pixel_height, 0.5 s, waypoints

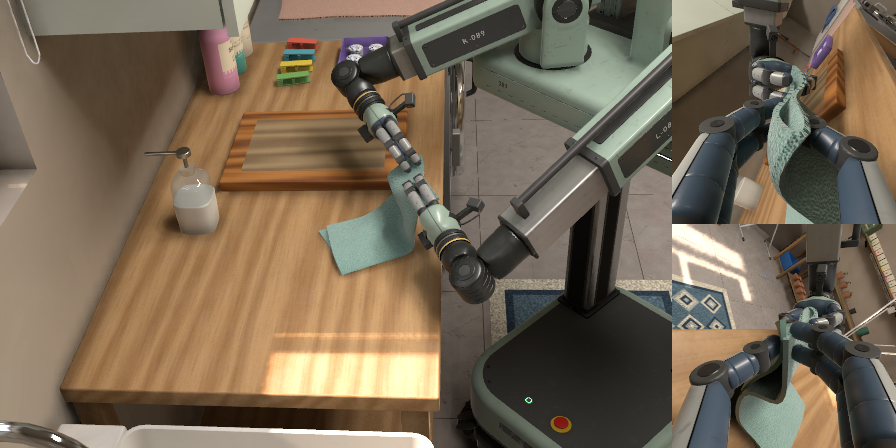R 59 939 1332, 45 32 -84, -29 -83 -47, 5, tips 0 -9 144, 12 13 147, -12 13 147. L 65 940 1262, -29 -9 95, 42 88 21, 3, tips 0 13 146, 12 -7 148, -12 -8 147. Camera 1051, -6 62 78, 100 9 0

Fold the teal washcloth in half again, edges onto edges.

R402156134502511455495t500505498i500493497m500493497 L411180125508504457497t500488495i500509496m500511495
